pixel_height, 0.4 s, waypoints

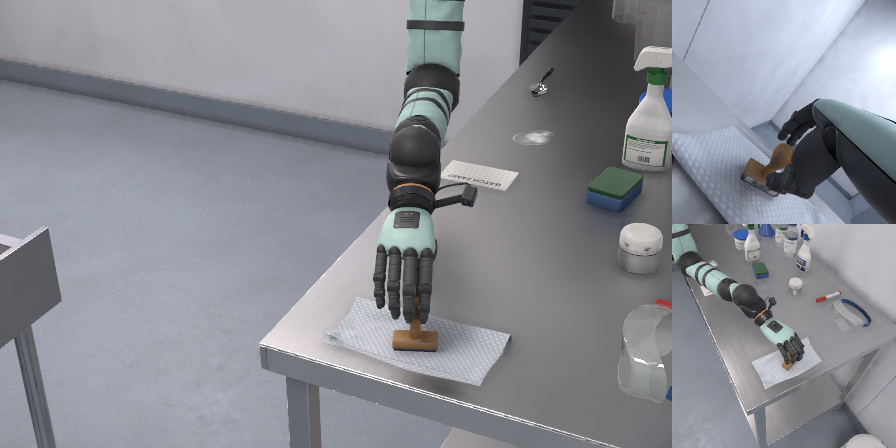R 90 799 1165, -4 91 -41, -11 -42 -90, 48, tips 15 15 124, 23 78 125, 5 78 125, -13 73 122, -33 73 110. Base. Camera 861, -1 50 87, 100 2 0

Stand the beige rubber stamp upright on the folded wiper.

R417308063500500500510t500495500i501506500m500505500r499511500l498511500
